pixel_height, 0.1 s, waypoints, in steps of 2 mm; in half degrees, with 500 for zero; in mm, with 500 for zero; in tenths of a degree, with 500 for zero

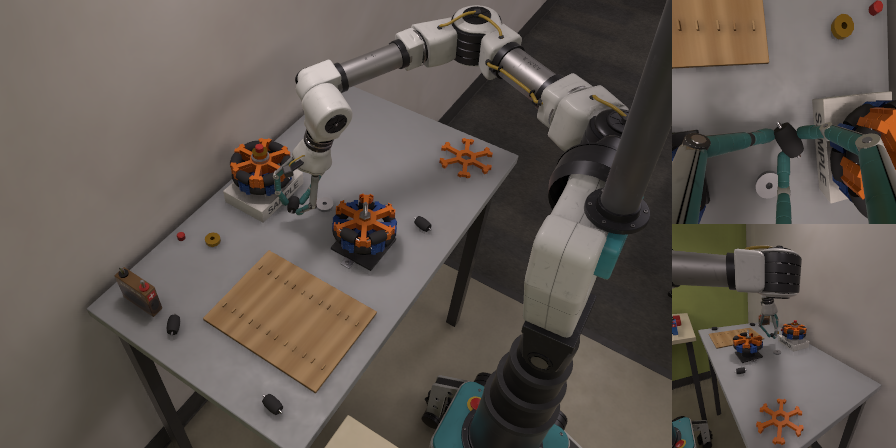R -92 1063 974, -26 97 5, -33 -13 93, 27, tips 0 -18 199, 20 11 199, -15 8 200. Base. Camera 1931, 0 76 65, 100 0 0

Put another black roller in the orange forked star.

R321186456500502500486t500505499i490494497m509497498 B500500500
